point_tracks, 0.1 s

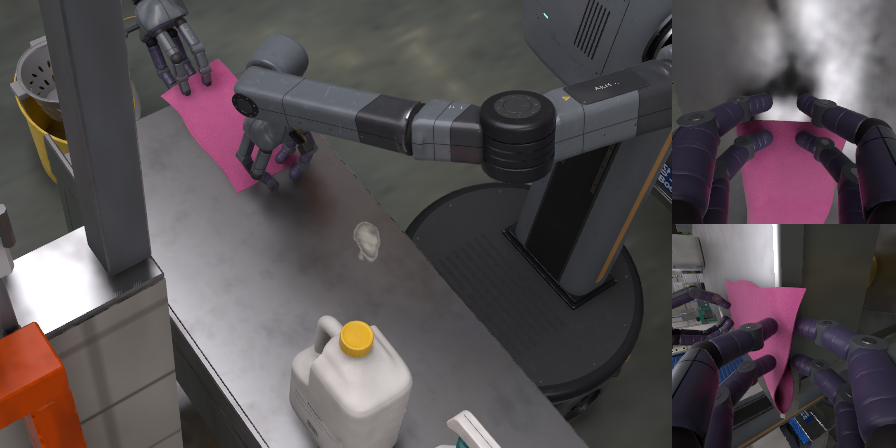R -272 -265 2119, 45 89 7, -37 11 92, 15, tips 22 -15 176, 22 19 176, -22 17 177, -22 -19 176. L -105 -98 1998, -5 59 81, -81 45 -38, 24, tips 22 22 176, 22 -21 176, -22 -21 176, -22 23 176. Camera 2453, 7 -57 -82
0: (161.9, 26.0, 2.111)
1: (193.5, 81.1, 2.103)
2: (188.9, 85.3, 2.135)
3: (0.022, -0.015, 0.176)
4: (0.022, 0.019, 0.176)
5: (-0.022, 0.017, 0.177)
6: (-0.022, -0.019, 0.176)
10: (276.5, 123.9, 1.902)
11: (265.7, 173.6, 1.990)
12: (286.1, 163.1, 2.007)
13: (0.022, 0.022, 0.176)
14: (0.022, -0.021, 0.176)
15: (-0.022, -0.021, 0.176)
16: (-0.022, 0.023, 0.176)

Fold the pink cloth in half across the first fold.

0: (161.2, 25.2, 2.109)
1: (192.2, 80.9, 2.106)
2: (188.9, 83.9, 2.129)
3: (0.022, -0.009, 0.175)
4: (0.022, 0.014, 0.176)
5: (-0.022, 0.011, 0.176)
6: (-0.022, -0.014, 0.176)
10: (276.0, 125.6, 1.905)
11: (265.4, 175.6, 1.993)
12: (286.0, 165.0, 2.010)
13: (0.022, 0.021, 0.175)
14: (0.022, -0.022, 0.175)
15: (-0.022, -0.023, 0.177)
16: (-0.022, 0.026, 0.178)
